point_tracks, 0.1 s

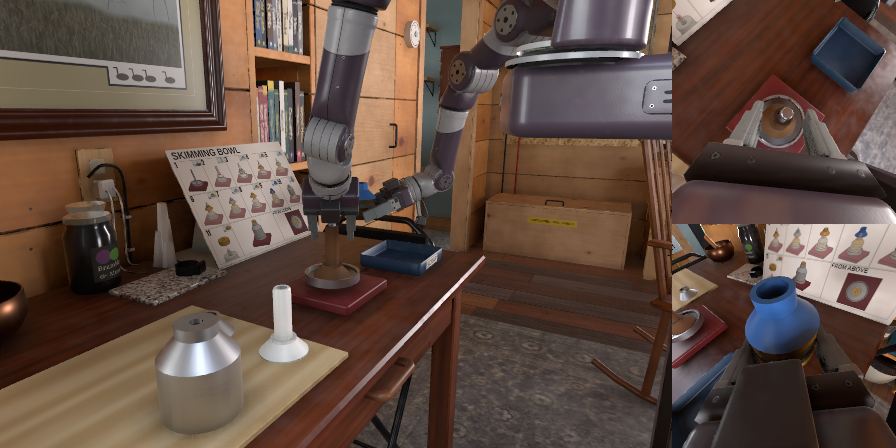R 68 -30 1171, -90 42 -13, -24 -22 95, 79. L -7 13 862, 2 63 78, 100 0 -3, 57. Base. Camera 1103, -1 -97 -23
0: (403.0, 191.9, 1.187)
1: (367.6, 215.2, 1.125)
2: (356.3, 207.6, 1.218)
10: (329.6, 185.9, 0.769)
11: (351.9, 230.0, 0.861)
12: (311.2, 229.9, 0.863)
base: (0.000, 0.000, 0.000)

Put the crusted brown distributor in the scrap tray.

0: (403.1, 191.8, 1.186)
1: (367.1, 214.5, 1.129)
2: (357.0, 207.7, 1.213)
10: (329.5, 185.9, 0.770)
11: (351.7, 229.8, 0.863)
12: (311.1, 229.7, 0.865)
